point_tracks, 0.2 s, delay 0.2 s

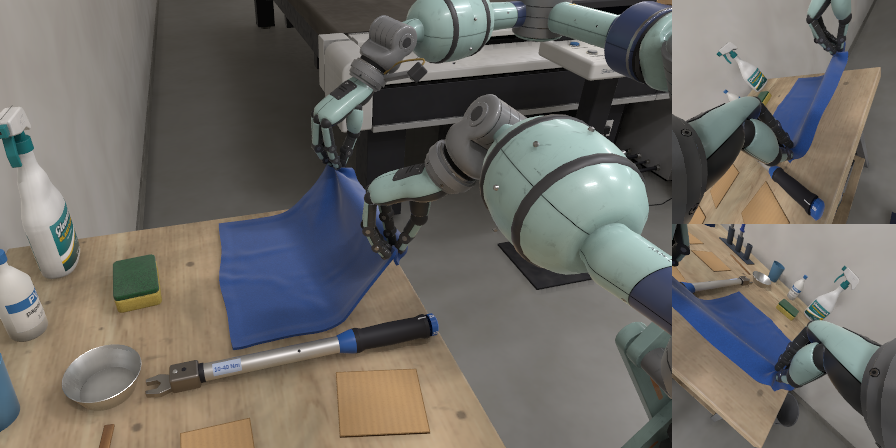R 4 -109 935, -2 84 54, -89 24 -39, 0, tips 14 38 125, 21 51 125, 3 52 127, -12 47 122. L 76 23 736, -5 82 57, 92 26 -29, 0, tips 14 -35 125, 21 -49 125, 4 -51 125, -12 -47 122. Camera 555, -1 -83 -55
0: (339.0, 92.1, 0.870)
1: (342.7, 158.7, 0.939)
2: (332.4, 160.9, 0.931)
3: (0.014, 0.038, 0.125)
4: (0.021, 0.051, 0.125)
5: (0.003, 0.052, 0.127)
6: (-0.012, 0.047, 0.122)
10: (401.4, 162.1, 0.667)
11: (398.0, 242.2, 0.733)
12: (383.9, 238.3, 0.739)
13: (0.014, -0.035, 0.125)
14: (0.021, -0.049, 0.125)
15: (0.004, -0.051, 0.125)
16: (-0.012, -0.047, 0.122)

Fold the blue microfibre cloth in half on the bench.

0: (330.1, 94.1, 0.868)
1: (334.8, 160.7, 0.936)
2: (323.9, 162.6, 0.930)
3: (0.016, 0.055, 0.119)
4: (0.020, 0.043, 0.122)
5: (0.005, 0.047, 0.124)
6: (-0.012, 0.048, 0.122)
10: (391.4, 165.4, 0.664)
11: (388.0, 245.1, 0.730)
12: (374.1, 241.0, 0.736)
13: (0.016, -0.051, 0.119)
14: (0.020, -0.040, 0.121)
15: (0.004, -0.048, 0.124)
